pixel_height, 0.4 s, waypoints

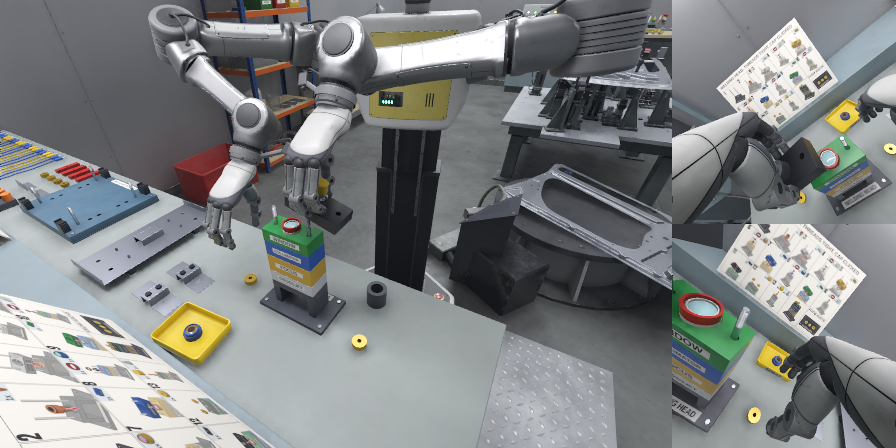R -215 409 565, 0 100 1, -53 1 -85, 68, tips 12 9 134, 25 93 135, 7 93 135, -11 94 132. L -46 281 477, 5 100 2, 53 -4 85, 47, tips 13 -18 134, 25 -81 136, 6 -82 136, -11 -71 131. Base. Camera 570, -2 57 82, 100 4 0

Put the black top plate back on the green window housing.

R246260071501500500501t500500500i500500500m500499500r500499500 L286195281500500499485t505479496i498511498m500509498r500500500 B500500500
